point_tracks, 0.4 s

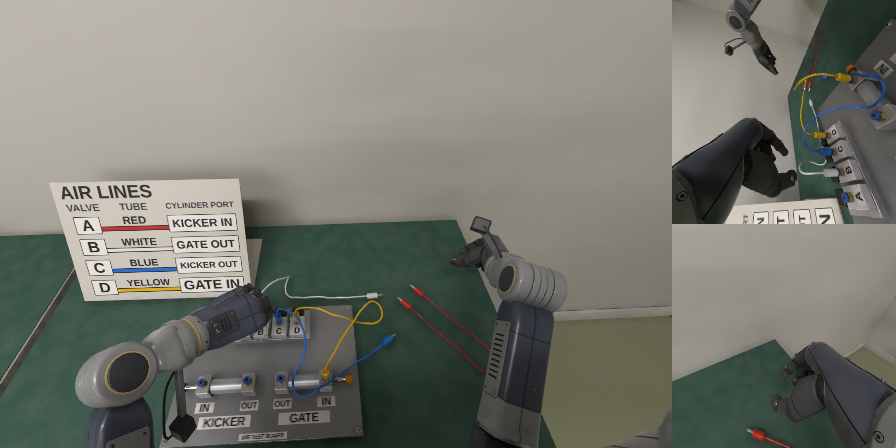R 277 71 674, -39 24 89, 73 -50 46, 14, tips 15 26 124, 15 67 126, 6 44 74, -10 40 66, -21 39 59. L -155 162 565, -6 4 100, -94 33 -7, 13, tips 15 -27 125, 15 -67 126, 7 -44 74, -10 -41 66, -21 -39 59. Base. Camera 695, 0 -68 -74
0: (506.5, 245.0, 0.567)
1: (454.2, 258.8, 0.666)
2: (462.6, 250.4, 0.681)
3: (0.015, 0.026, 0.124)
4: (0.015, 0.067, 0.126)
5: (0.006, 0.044, 0.074)
6: (-0.010, 0.040, 0.066)
7: (-0.021, 0.039, 0.059)
10: (235.0, 329.0, 0.446)
11: (244.1, 312.4, 0.564)
12: (261.0, 306.4, 0.566)
13: (0.015, -0.027, 0.125)
14: (0.015, -0.067, 0.126)
15: (0.007, -0.044, 0.074)
16: (-0.010, -0.041, 0.066)
17: (-0.021, -0.039, 0.059)
base: (0.000, 0.000, 0.000)

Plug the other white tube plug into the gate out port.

0: (506.6, 245.0, 0.567)
1: (454.3, 258.8, 0.666)
2: (462.7, 250.4, 0.682)
4: (0.015, 0.068, 0.126)
5: (0.006, 0.043, 0.074)
7: (-0.021, 0.039, 0.060)
10: (251.6, 298.8, 0.455)
11: (259.8, 299.7, 0.571)
12: (274.9, 290.2, 0.575)
13: (0.015, -0.027, 0.124)
15: (0.006, -0.043, 0.073)
16: (-0.010, -0.041, 0.065)
